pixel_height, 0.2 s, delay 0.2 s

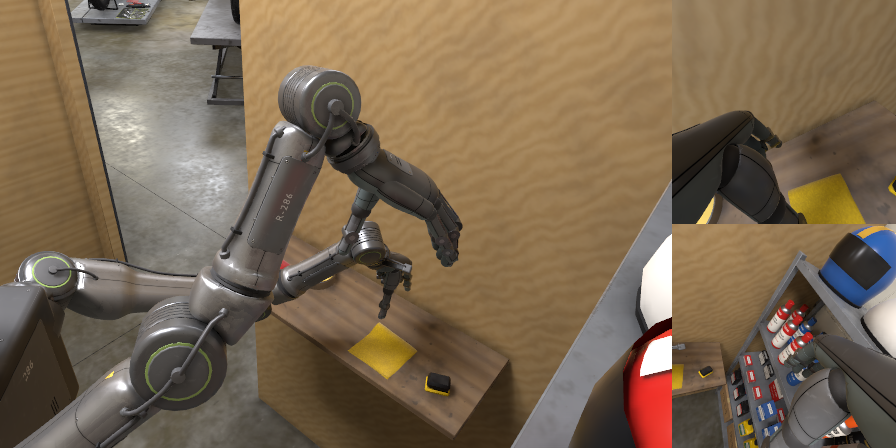R 105 451 574, 0 100 0, 100 0 10, 114, tips 18 -13 147, 25 124 148, 5 125 149, -15 125 145, -33 123 122. L 204 923 958, 8 99 -12, -57 -5 -82, 80, tips 18 13 147, 18 -119 149, 7 -52 89, -12 -48 79, -26 -46 71. Camera 1081, 3 59 81, 100 -6 0

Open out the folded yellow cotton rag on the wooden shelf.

R392244630500500500500 L398319123509503506501t500500500i501495499m500500500r500500500l500500500
